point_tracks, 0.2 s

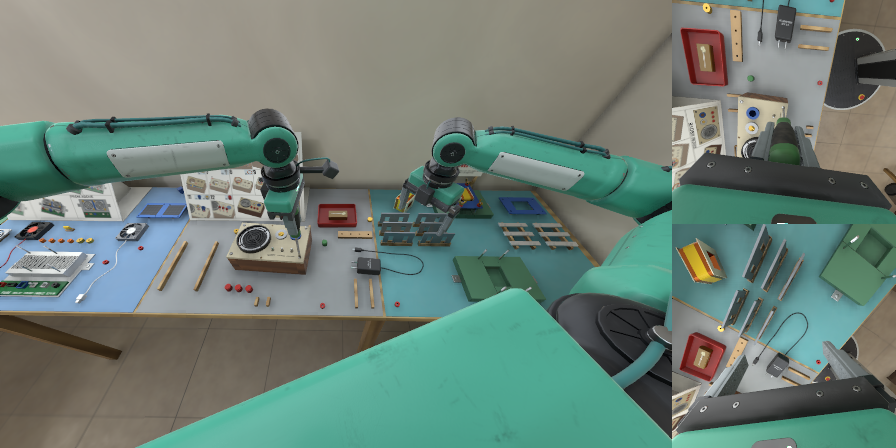R 222 -18 582, 0 66 75, 64 58 -50, 110. L -96 -1 516, 3 65 76, -11 75 -65, 29. Base. Head -20 49. Camera 611, 0 -66 -75
0: (436.1, 178.9, 0.492)
1: (400.5, 202.6, 0.615)
2: (442.3, 230.9, 0.550)
10: (282.8, 181.4, 0.425)
11: (291.0, 231.0, 0.500)
12: (295.8, 215.0, 0.532)
base: (0.000, 0.000, 0.000)
head: (-0.351, 0.849)

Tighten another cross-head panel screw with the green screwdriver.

0: (436.0, 178.8, 0.492)
1: (400.4, 202.6, 0.615)
2: (442.2, 230.9, 0.550)
10: (283.1, 182.5, 0.429)
11: (290.3, 227.1, 0.512)
12: (296.2, 221.8, 0.523)
head: (-0.352, 0.849)
